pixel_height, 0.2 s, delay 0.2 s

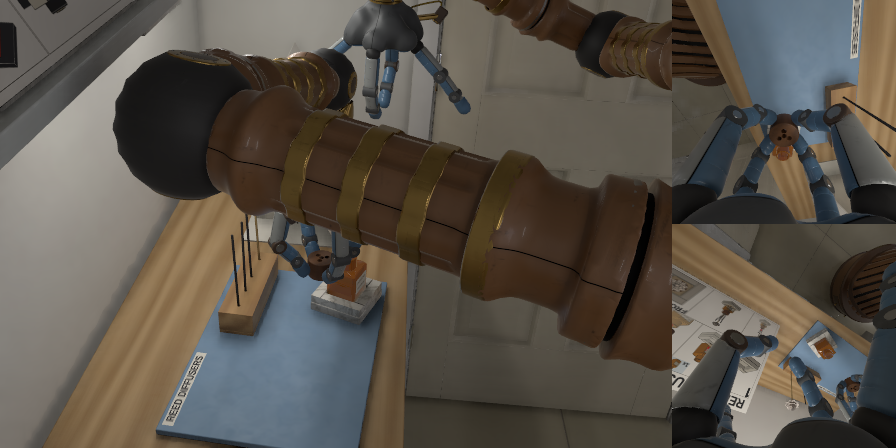R 87 491 1179, 0 100 0, -33 0 -94, 30, tips 0 -25 179, 146 0 158, 0 24 178, -146 0 158. L -8 619 880, 0 100 -1, -91 0 -41, 37, tips 0 28 178, 28 0 179, 0 -28 178, -28 0 179. Camera 787, 1 53 85, 100 -2 0

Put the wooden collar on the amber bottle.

R379103295500500500501t500500500i500500500m500500500r500500500 L340238170500471500485t500491496i484500492m500514494r516500492
